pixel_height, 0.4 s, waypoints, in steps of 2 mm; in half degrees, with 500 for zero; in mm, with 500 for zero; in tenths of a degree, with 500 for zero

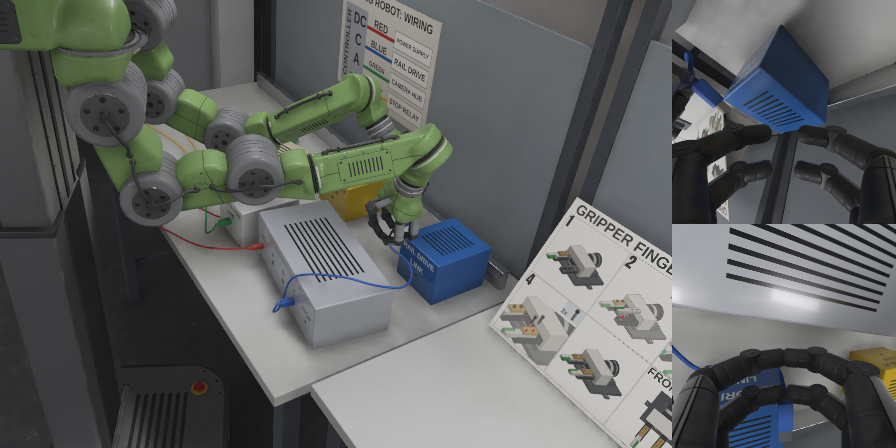R 158 776 1081, -16 95 28, -57 -32 76, 0, tips 18 -4 131, 18 5 131, -18 8 131, -18 -8 131. L 234 735 1182, 59 74 -34, 27 22 94, 20, tips 18 18 130, 18 -18 130, -18 -18 131, -18 18 131. Base. Camera 1726, 4 57 82, 100 -7 0

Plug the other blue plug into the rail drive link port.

R389262450464506512500t500517487i500475480m500476482r500524481 L450208481527540505500t501500500i500499500m500500500r500500500 B500500500
